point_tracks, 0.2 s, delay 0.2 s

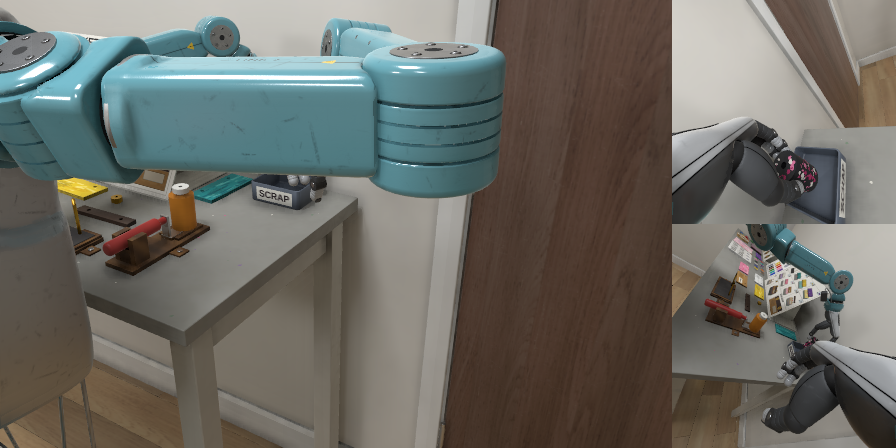R -40 -56 815, -2 89 45, -43 -41 80, 45, tips 15 17 124, 23 77 125, 6 77 125. L -104 -156 1119, -1 90 45, -95 13 -29, 35, tips 15 -22 124, 24 -73 125, 6 -72 125. Base. Camera 1277, 1 -89 -45
0: (305.8, 96.7, 0.761)
1: (315.6, 191.2, 0.789)
2: (297.3, 174.3, 0.841)
3: (0.015, 0.017, 0.124)
4: (0.023, 0.077, 0.125)
5: (0.006, 0.077, 0.125)
10: (278.4, 77.2, 1.065)
11: (266.1, 142.0, 1.111)
12: (294.4, 139.4, 1.127)
13: (0.015, -0.022, 0.124)
14: (0.024, -0.073, 0.125)
15: (0.006, -0.072, 0.125)
base: (0.000, 0.000, 0.000)

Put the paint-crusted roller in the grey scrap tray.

0: (305.7, 96.8, 0.761)
1: (315.5, 191.2, 0.789)
2: (297.3, 174.4, 0.841)
10: (278.2, 82.8, 1.070)
11: (269.8, 146.8, 1.118)
12: (290.3, 144.9, 1.129)
13: (0.015, -0.034, 0.122)
14: (0.023, -0.066, 0.124)
15: (0.006, -0.067, 0.124)
